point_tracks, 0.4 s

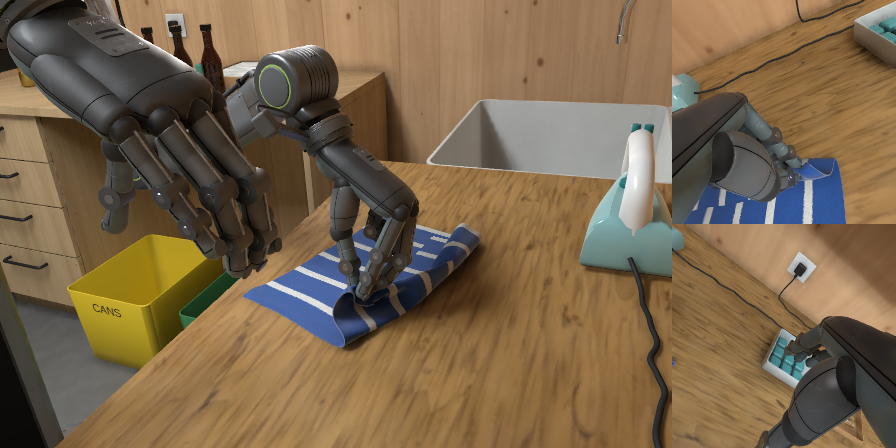R -114 2 443, 7 90 43, 91 12 -40, 114, tips 18 -13 147, 25 124 148, 5 125 149, -15 125 145, -33 123 122. L 34 68 687, -9 96 26, -93 -17 32, 0, tips 18 -45 148, 29 -58 149, 7 -58 150, -12 -51 66, -26 -50 60. Camera 410, -7 -90 -43
0: (149.3, 62.9, 0.391)
1: (114.5, 215.7, 0.470)
2: (259.8, 237.9, 0.416)
3: (0.018, -0.013, 0.147)
4: (0.025, 0.124, 0.148)
5: (0.005, 0.125, 0.149)
6: (-0.015, 0.125, 0.145)
7: (-0.033, 0.123, 0.122)
10: (375.7, 179.8, 0.656)
11: (356.2, 279.7, 0.690)
12: (372.5, 283.3, 0.684)
13: (0.018, -0.045, 0.148)
14: (0.029, -0.058, 0.149)
15: (0.007, -0.058, 0.150)
16: (-0.012, -0.051, 0.066)
17: (-0.026, -0.050, 0.060)

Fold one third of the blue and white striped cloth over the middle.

0: (148.8, 62.3, 0.391)
1: (114.3, 215.3, 0.470)
2: (259.3, 237.2, 0.416)
10: (364.9, 182.8, 0.673)
11: (341.1, 282.1, 0.697)
12: (357.4, 285.7, 0.692)
13: (0.019, -0.061, 0.143)
14: (0.026, -0.052, 0.146)
15: (0.007, -0.050, 0.146)
17: (-0.025, -0.049, 0.061)
